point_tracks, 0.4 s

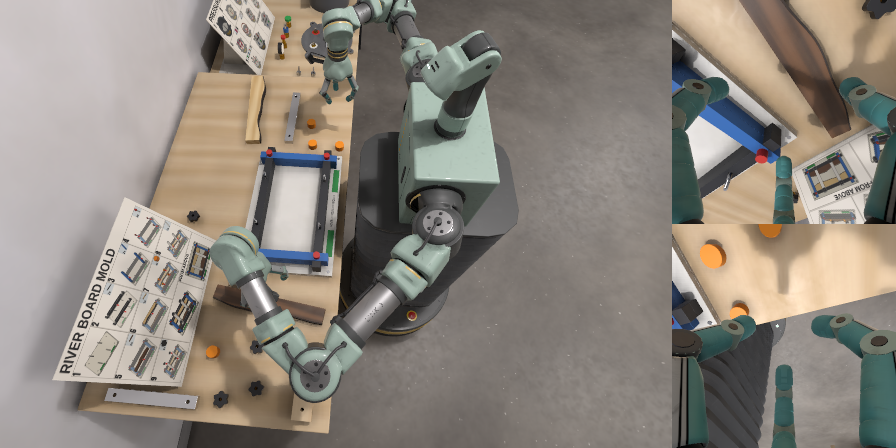R 6 -431 1135, 1 44 90, 76 -59 28, 56, tips 0 -36 146, 31 18 147, -31 18 146. L -199 152 893, 1 42 91, -29 87 -40, 105, tips 0 61 146, 52 -30 147, -52 -30 147. Base. Camera 1002, -1 -43 -90
0: (336.7, 63.0, 1.027)
1: (328.1, 99.4, 1.125)
2: (345.5, 88.5, 1.146)
3: (0.000, -0.036, 0.146)
4: (0.031, 0.018, 0.147)
5: (-0.031, 0.018, 0.146)
10: (248.2, 266.9, 0.784)
11: (250.0, 303.8, 0.868)
12: (268.1, 259.3, 0.918)
13: (0.000, 0.061, 0.146)
14: (0.052, -0.030, 0.147)
15: (-0.052, -0.030, 0.147)
base: (0.000, 0.000, 0.000)

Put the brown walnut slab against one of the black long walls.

0: (336.7, 63.0, 1.027)
1: (328.2, 99.4, 1.125)
2: (345.4, 88.5, 1.146)
4: (0.031, 0.018, 0.146)
10: (254.2, 286.0, 0.835)
11: (256.4, 320.6, 0.916)
12: (270.9, 275.9, 0.970)
13: (0.000, 0.062, 0.146)
14: (0.053, -0.031, 0.147)
15: (-0.053, -0.031, 0.147)
